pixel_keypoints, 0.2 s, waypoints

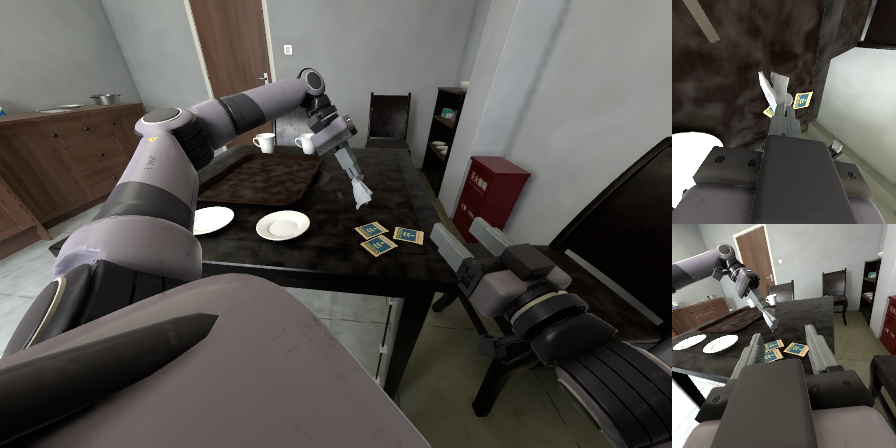R 189 12 351, -23 -60 76, 97 -13 19, 60. L 44 -129 566, 51 81 29, 78 -30 -55, 2. Camera 1081, 0 -84 -55

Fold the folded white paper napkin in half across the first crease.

R689608498599515500644505500 L480376589512430554503438564
